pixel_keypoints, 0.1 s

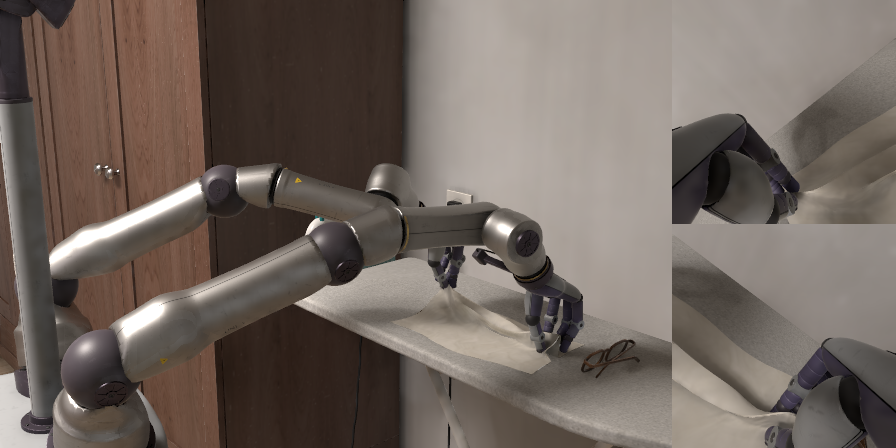R 371 207 1474, 2 96 26, 81 -17 56, 2, tips 17 34 135, 22 51 137, 6 54 136, -12 58 134. L 219 112 1660, 9 94 32, -80 26 -53, 0, tips 15 -45 135, 23 -59 139, 6 -62 135, -12 -56 134. Camera 1488, -1 -97 -26

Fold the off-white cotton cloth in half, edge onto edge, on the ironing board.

R713577500701679496718670504t500495502i502523501m500514501r499517501 L606498500t504480492i498520492m500501499r500500500
